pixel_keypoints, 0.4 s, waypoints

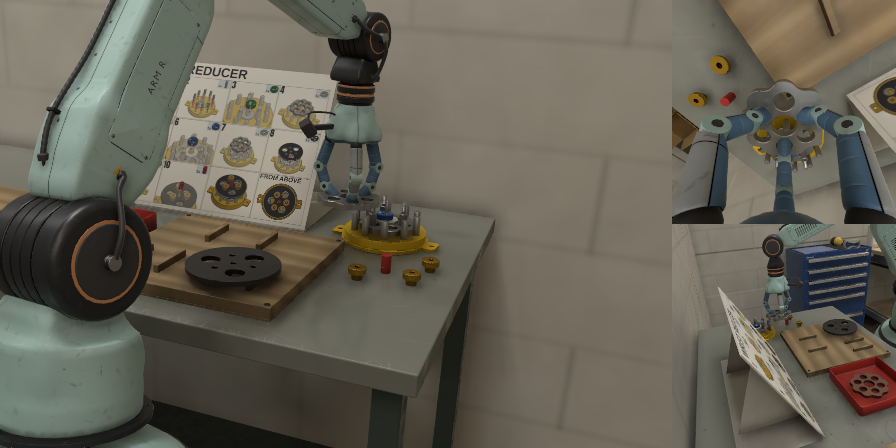R 21 -48 1156, -6 95 30, -13 -31 94, 34, tips 0 -25 146, 21 13 146, -22 13 146. Base. Camera 409, 6 -95 -31

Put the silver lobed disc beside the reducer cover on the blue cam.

R555335557551443563548434549t500521490i473485483m528484483 B500500500
